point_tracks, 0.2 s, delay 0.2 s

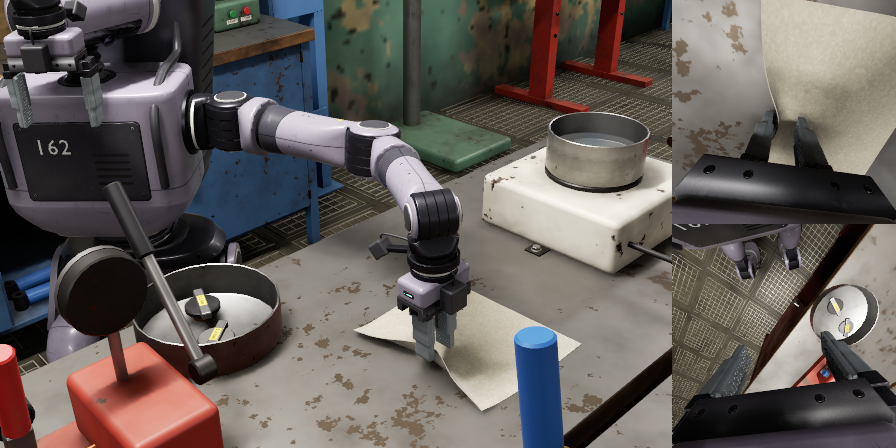R -396 -154 1144, 4 88 47, 100 0 -8, 94. L 140 169 1122, 7 87 49, 76 -37 54, 30. Camera 713, -4 -88 -47
0: (41.9, 32.8, 1.087)
1: (21.6, 116.2, 1.149)
2: (98.3, 115.1, 1.139)
10: (432.8, 271.1, 1.063)
11: (446.1, 334.4, 1.136)
12: (421.6, 350.5, 1.109)

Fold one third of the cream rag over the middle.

0: (42.0, 32.8, 1.087)
1: (21.7, 116.2, 1.149)
2: (98.4, 115.1, 1.139)
10: (435.4, 266.6, 1.065)
11: (440.1, 335.8, 1.127)
12: (430.4, 341.9, 1.116)
